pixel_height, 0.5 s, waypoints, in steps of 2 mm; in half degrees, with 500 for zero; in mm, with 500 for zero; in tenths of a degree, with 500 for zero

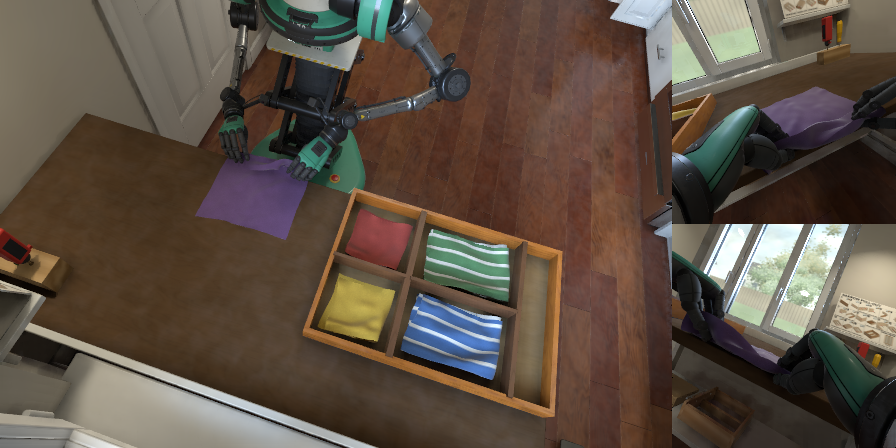R -206 1019 769, 26 57 -78, -7 -80 -60, 0, tips 14 35 126, 22 48 125, 3 51 128, -13 49 123, -27 49 109. L -61 1011 720, -53 84 -8, 38 33 87, 0, tips 15 -36 126, 21 -51 126, 3 -49 126, -13 -48 122, -28 -49 109. Base. Camera 1764, 6 88 47, 100 -7 0

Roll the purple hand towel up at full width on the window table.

R244157371501500500500t501515495i499494498m501493497r500499499l500501500 L291170378526501492500t500489497i499506498m501504497r500501500l500500500 B500500500
